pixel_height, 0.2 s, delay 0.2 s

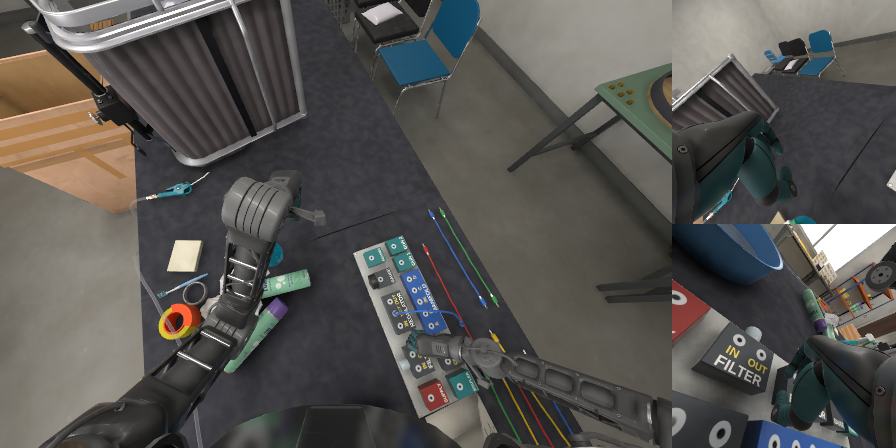R 275 833 -79, -4 96 29, -99 -1 -11, 11, tips 17 29 107, 17 66 108, 6 43 74, -10 40 66. L -91 476 235, 0 100 0, 0 0 -100, 11, tips 18 -28 106, 18 -65 107, 6 -43 75, -10 -41 66. Base. Head 0 69. Camera 895, 0 93 36, 100 0 0

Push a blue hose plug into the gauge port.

R422335062504491500499t499500500i500500500m500500500r500500500 L297204419500500500501t500501500i500500500m500500500r500500500 B500500500
